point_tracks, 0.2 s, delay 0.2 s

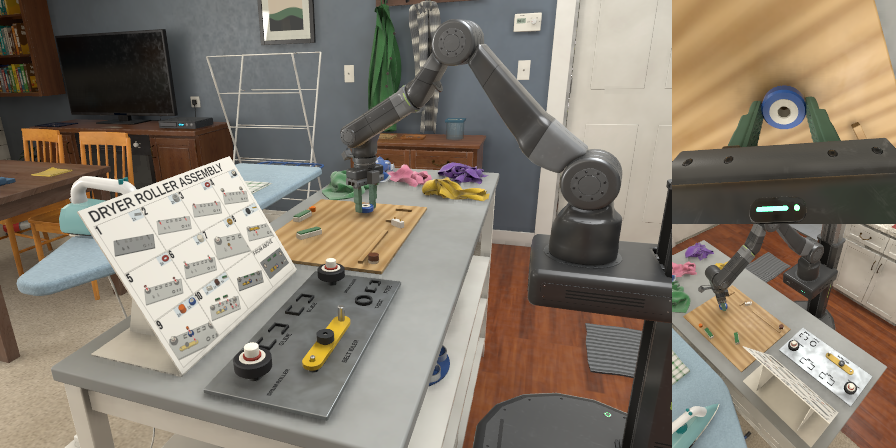R 89 -53 1512, 4 94 33, 76 -24 61, 47. Base. Camera 484, -4 -94 -33
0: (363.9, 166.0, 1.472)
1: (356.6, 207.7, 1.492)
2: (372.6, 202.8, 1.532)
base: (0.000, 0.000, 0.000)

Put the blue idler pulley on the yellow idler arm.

0: (362.5, 146.3, 1.403)
1: (356.2, 190.0, 1.425)
2: (370.5, 186.0, 1.460)
